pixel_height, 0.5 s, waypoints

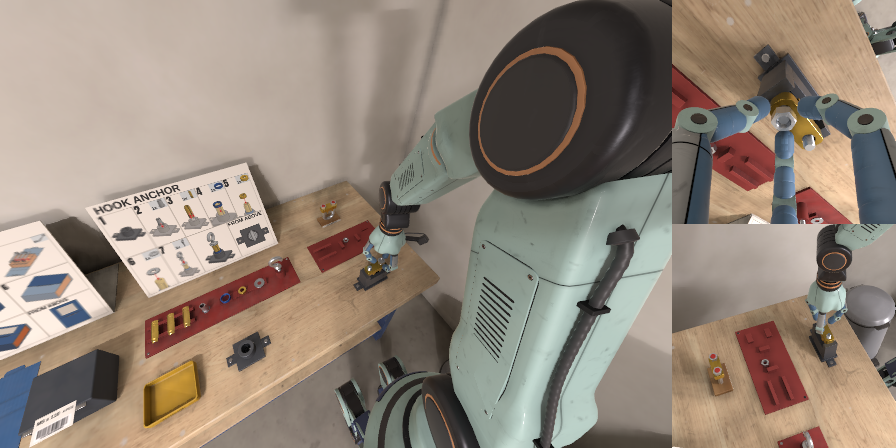R 137 577 363, 0 100 0, -61 0 -79, 28, tips 0 -22 147, 19 11 147, -19 11 147. Base. Camera 675, 0 75 66, 100 0 0

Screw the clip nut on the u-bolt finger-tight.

R381259099501503500489t500505500i496498500m505497500 B500500500
